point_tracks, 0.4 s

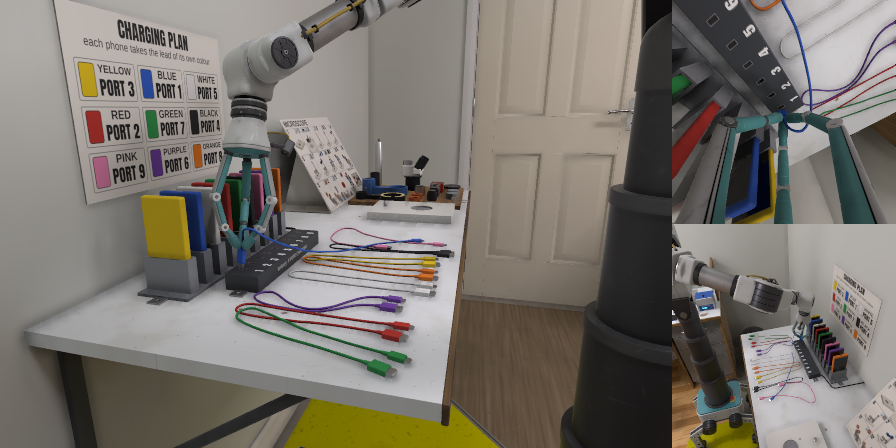R -157 29 731, -6 100 0, 16 1 -99, 2, tips 0 -9 200, 6 5 200, -6 2 199. Base. Camera 286, -2 -97 -25
0: (244.8, 168.9, 0.732)
1: (241.1, 240.3, 0.742)
2: (240.5, 240.9, 0.720)
3: (0.000, -0.009, 0.200)
4: (0.006, 0.005, 0.200)
5: (-0.006, 0.002, 0.199)
base: (0.000, 0.000, 0.000)

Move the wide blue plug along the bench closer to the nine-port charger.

0: (240.3, 168.4, 0.724)
1: (240.0, 240.3, 0.740)
2: (241.1, 241.3, 0.721)
3: (0.000, -0.007, 0.199)
5: (-0.004, 0.001, 0.198)
